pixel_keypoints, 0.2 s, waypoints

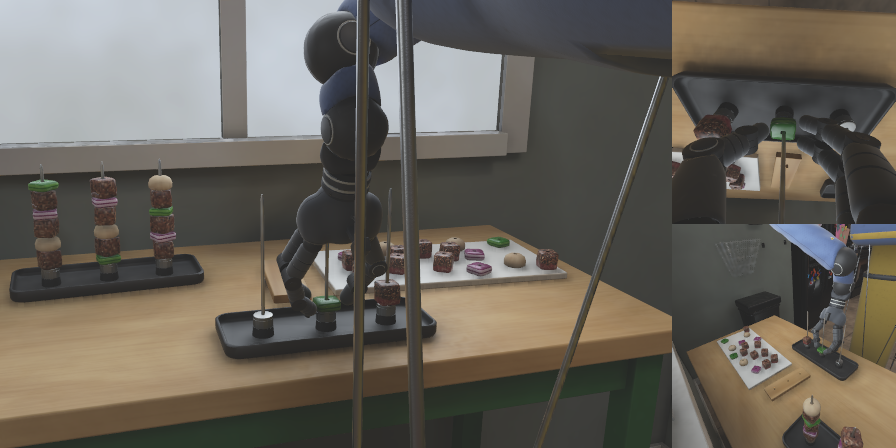R -12 98 1002, -13 80 58, -96 6 -29, 38, tips 0 -31 177, 15 29 178, -15 29 178. Camera 414, 2 -97 -26

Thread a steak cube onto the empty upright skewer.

R502499499512600500469605499t500498500i500503500m500503500
